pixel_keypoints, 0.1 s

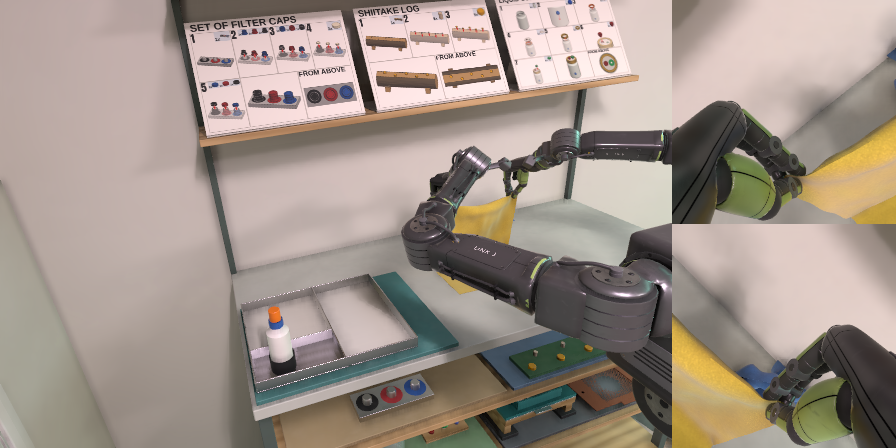R 515 -93 1256, 3 79 61, -51 -51 69, 0, tips 15 36 124, 24 47 124, 7 48 126, -10 43 56, -22 42 51. L 316 -51 1208, 1 80 60, 23 59 -78, 0, tips 15 -37 124, 25 -47 125, 6 -46 124, -10 -43 56, -22 -42 51. Base. Camera 699, -9 -91 -41

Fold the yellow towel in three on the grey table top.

R684399493679457489671450494t504534483i494485492m497483489r499500500l501499501 L618417493613477491610471492t505464482i493515492m498515491r499500500l501501500 B500500500
